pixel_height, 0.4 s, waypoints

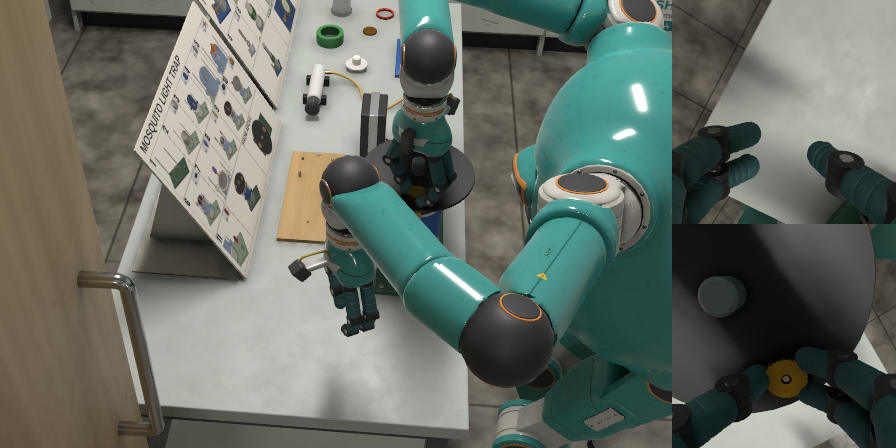R 127 927 1036, 0 100 0, 81 0 -59, 15, tips 0 -17 145, 12 15 146, -12 15 146. L 24 989 852, 0 100 0, -40 0 92, 30, tips 0 24 145, 12 -23 146, -12 -23 146. Base. Camera 1140, 1 69 72, 100 -1 0

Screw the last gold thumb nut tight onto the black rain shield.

R416189213500524501485t500523490i500484493m500484494 L346311151500500500499t500500500i500500500m500500500 B500500500
